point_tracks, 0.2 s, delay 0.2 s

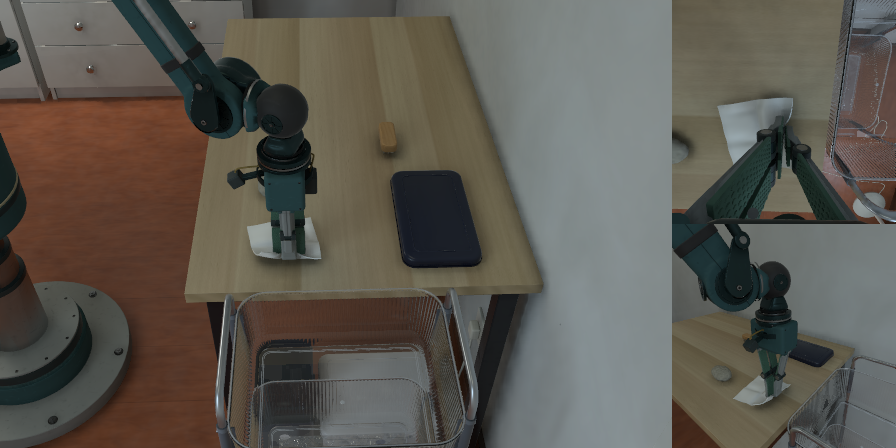R -88 44 1279, -1 73 68, 5 68 -73, 2. Camera 940, 1 -73 -68
0: (285.4, 198.2, 1.197)
1: (288.0, 242.5, 1.287)
2: (288.1, 250.8, 1.271)

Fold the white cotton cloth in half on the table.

0: (285.5, 198.2, 1.198)
1: (288.0, 239.7, 1.293)
2: (288.0, 253.8, 1.266)
